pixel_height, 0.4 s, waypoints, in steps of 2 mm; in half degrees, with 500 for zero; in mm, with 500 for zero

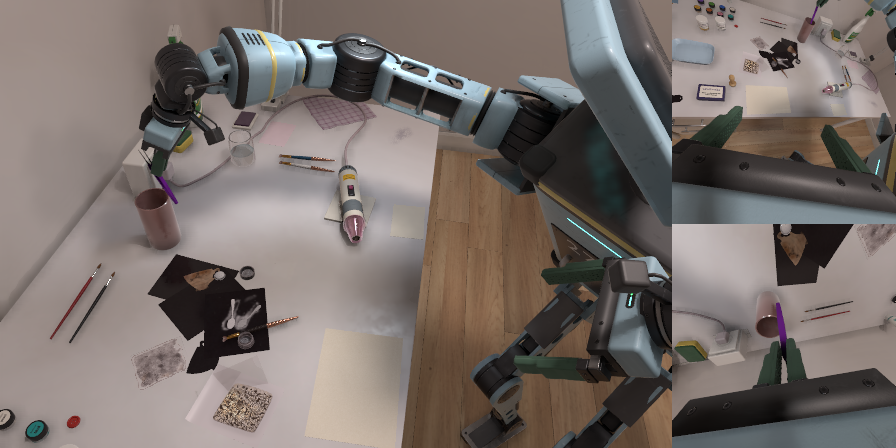R -329 613 756, -39 92 1, -14 -5 -99, 9. L 233 495 339, -61 67 43, 45 -16 88, 110. Camera 1601, 0 71 70, 100 0 0

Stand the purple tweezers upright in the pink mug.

R134156491508490513491 L541317553
